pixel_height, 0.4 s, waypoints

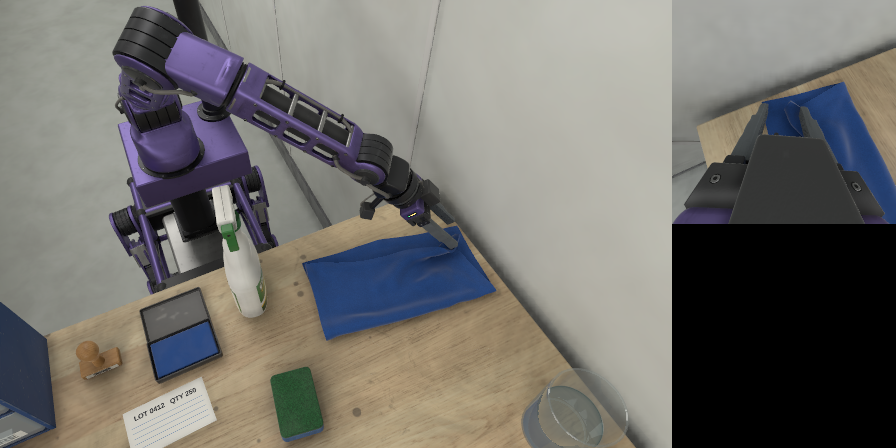R 216 711 522, 67 75 -3, -5 0 -100, 46. Camera 751, 0 80 60, 100 0 0

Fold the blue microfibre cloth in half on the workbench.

R449217067492452524500
